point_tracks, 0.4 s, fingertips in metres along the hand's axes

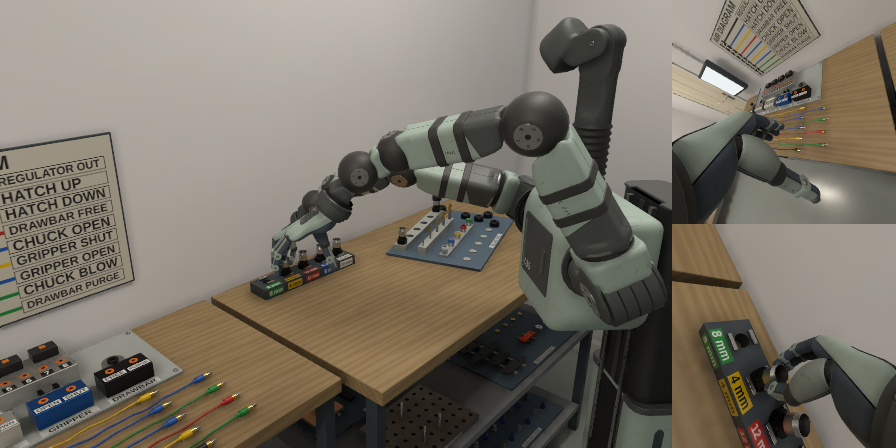R -143 102 1592, 4 94 35, -91 -12 40, 18, tips 13 24 104, 20 54 105, 6 53 106, -8 36 47. L -54 77 1016, 3 94 35, 100 -3 -1, 81, tips 13 10 103, 18 -89 104, 3 -89 105, -11 -90 102. Base. Camera 1579, -3 -94 -35
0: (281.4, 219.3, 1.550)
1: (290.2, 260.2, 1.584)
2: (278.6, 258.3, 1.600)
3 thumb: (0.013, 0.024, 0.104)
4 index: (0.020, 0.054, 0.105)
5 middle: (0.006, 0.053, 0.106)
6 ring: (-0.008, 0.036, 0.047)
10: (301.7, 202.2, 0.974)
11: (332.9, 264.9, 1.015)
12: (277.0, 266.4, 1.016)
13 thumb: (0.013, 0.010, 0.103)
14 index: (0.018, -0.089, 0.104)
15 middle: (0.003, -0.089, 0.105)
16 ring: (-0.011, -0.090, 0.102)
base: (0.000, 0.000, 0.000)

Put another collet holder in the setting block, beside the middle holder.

0: (281.5, 219.4, 1.550)
1: (291.0, 260.4, 1.584)
2: (278.1, 258.3, 1.601)
3 thumb: (0.013, 0.021, 0.104)
4 index: (0.020, 0.057, 0.105)
5 middle: (0.006, 0.056, 0.106)
10: (302.0, 202.1, 0.974)
11: (333.0, 264.8, 1.015)
12: (277.2, 266.2, 1.016)
